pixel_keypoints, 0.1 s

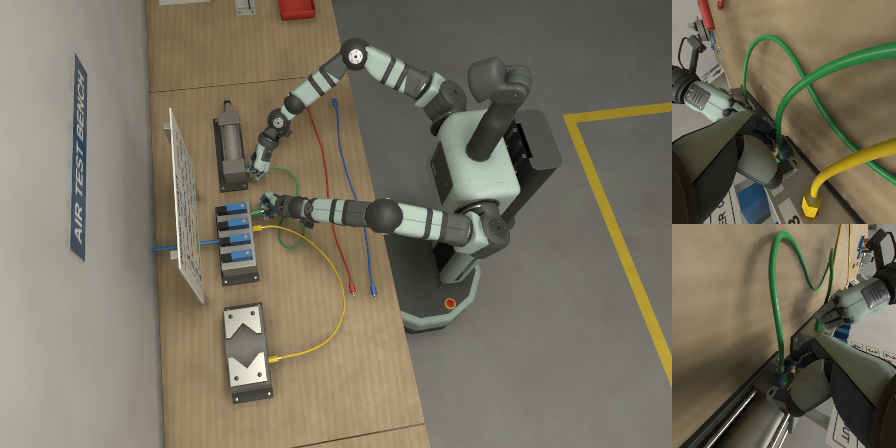R -276 -171 1676, -73 26 63, 15 96 -22, 5, tips 15 27 90, 15 50 92, 5 38 53, -8 37 47. L -229 -34 1626, -69 49 53, 18 83 -54, 0, tips 16 -33 88, 17 -40 89, 5 -36 55, -8 -34 50. Base. Camera 1522, 6 -40 -92

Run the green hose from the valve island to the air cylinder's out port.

R437400500412415499413422500t500519488i505481485m500500499r500500500 L447452498423486498422478498t499496500i500502501m500500499r500500499 B500500500
